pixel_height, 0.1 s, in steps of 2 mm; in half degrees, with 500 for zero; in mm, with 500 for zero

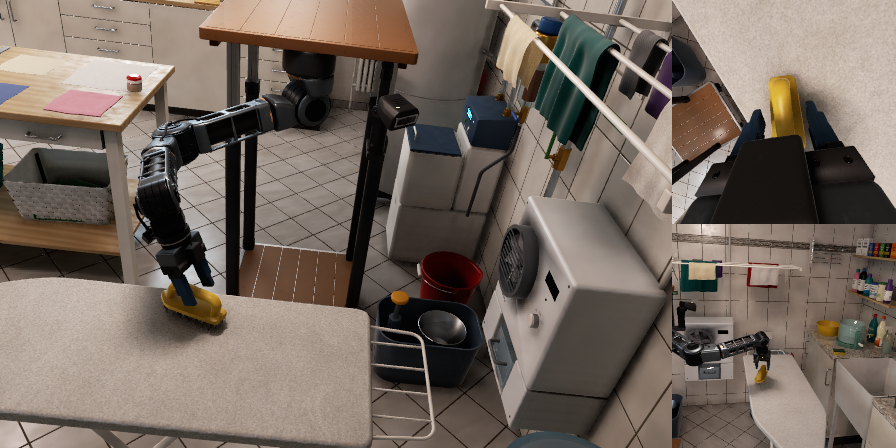R -212 805 898, 35 93 -12, -36 1 -93, 60. Camera 1769, 6 55 83, 99 -11 0

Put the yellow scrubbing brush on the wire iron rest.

R197296472500500500500
